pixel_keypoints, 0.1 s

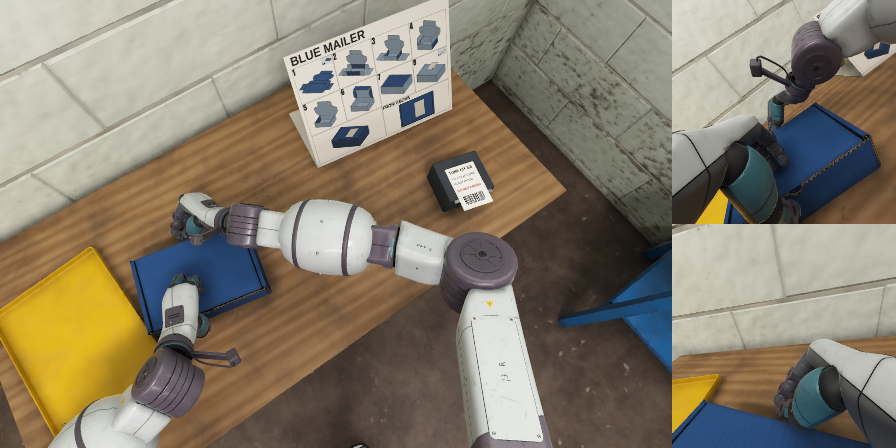R -373 21 972, -60 52 61, -43 -85 30, 0, tips 20 55 152, 30 66 155, 6 62 153. L -294 178 875, -6 19 98, 33 93 -16, 52, tips 21 -22 153, 30 -94 154, 6 -94 154. Base. Camera 978, 0 -33 -94

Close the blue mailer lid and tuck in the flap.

R365465491346512492344501492t502512495i499486495m500497498 L345621494368647494358594495t500500500i500499501m500500500 B500500500
